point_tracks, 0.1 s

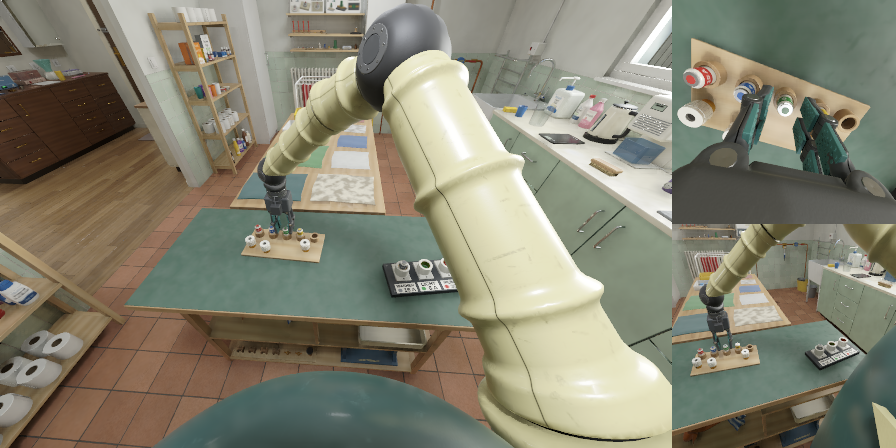R -193 8 838, 0 73 68, 100 4 -5, 38. Camera 645, 0 -73 -68
0: (277.8, 199.2, 0.757)
1: (275.7, 224.7, 0.839)
2: (291.1, 225.4, 0.837)

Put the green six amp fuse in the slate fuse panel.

0: (278.6, 201.6, 0.763)
1: (276.5, 226.7, 0.847)
2: (291.8, 227.3, 0.844)
